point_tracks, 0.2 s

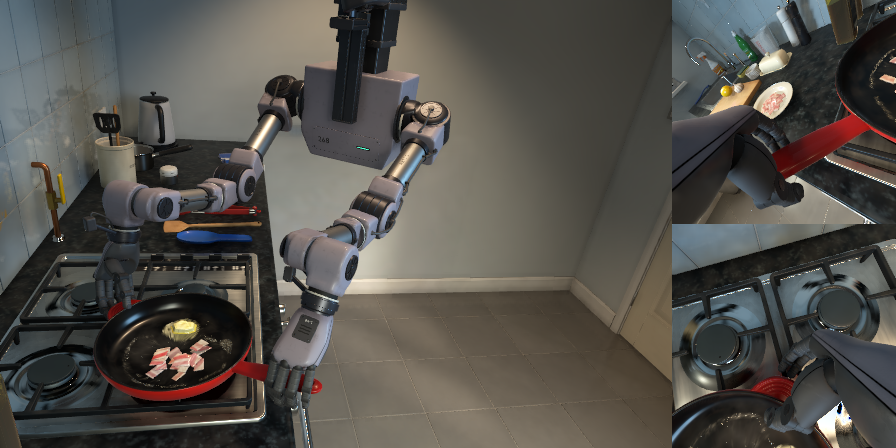R -444 170 969, 34 91 -24, -71 41 57, 50, tips 15 14 125, 23 79 125, 5 80 125, -14 79 122, -35 79 109. L -79 272 811, -8 89 46, 45 -38 81, 49, tips 15 -15 125, 23 -79 126, 5 -79 125, -14 -79 122, -35 -80 110. Base. Camera 695, 10 -90 -43
0: (104.7, 252.1, 0.998)
1: (125.6, 301.1, 0.949)
2: (110.2, 311.7, 0.989)
3: (0.015, 0.014, 0.125)
4: (0.023, 0.079, 0.125)
5: (0.005, 0.080, 0.125)
6: (-0.014, 0.079, 0.122)
7: (-0.035, 0.079, 0.109)
10: (291.2, 326.9, 0.756)
11: (299.1, 369.5, 0.839)
12: (277.5, 395.8, 0.783)
13: (0.015, -0.015, 0.125)
14: (0.023, -0.079, 0.126)
15: (0.005, -0.079, 0.125)
16: (-0.014, -0.079, 0.122)
17: (-0.035, -0.080, 0.110)
base: (0.000, 0.000, 0.000)

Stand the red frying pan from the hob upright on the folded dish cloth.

0: (104.7, 252.0, 0.998)
1: (124.7, 301.6, 0.951)
2: (110.9, 311.1, 0.987)
3: (0.015, 0.019, 0.125)
4: (0.023, 0.075, 0.125)
5: (0.005, 0.076, 0.125)
6: (-0.014, 0.074, 0.122)
7: (-0.034, 0.073, 0.109)
10: (291.2, 326.9, 0.756)
11: (297.9, 371.0, 0.835)
12: (278.9, 394.1, 0.786)
13: (0.015, -0.020, 0.125)
14: (0.023, -0.074, 0.126)
15: (0.005, -0.074, 0.125)
16: (-0.014, -0.074, 0.122)
17: (-0.034, -0.076, 0.110)
